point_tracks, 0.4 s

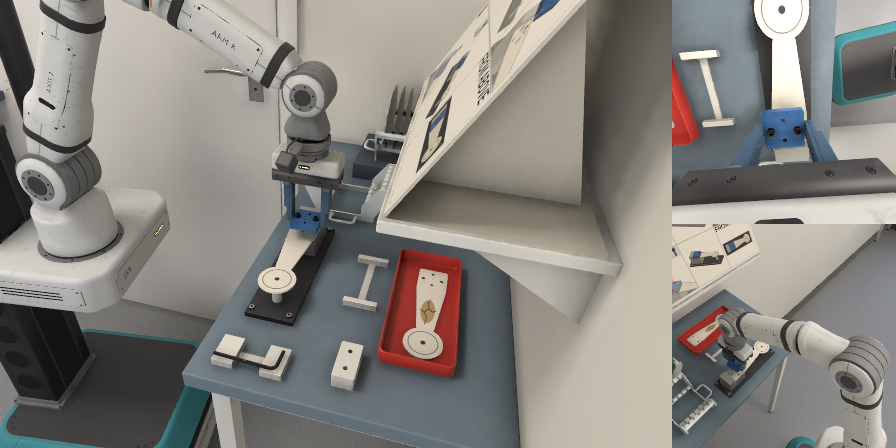R -50 -15 826, -5 82 57, -97 -18 17, 50. Camera 553, 4 -82 -57
0: (307.8, 152.1, 0.758)
1: (325.8, 217.9, 0.820)
2: (287.5, 210.9, 0.832)

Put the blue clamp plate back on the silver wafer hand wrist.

0: (305.8, 147.6, 0.772)
1: (322.0, 212.1, 0.835)
2: (287.7, 205.8, 0.846)
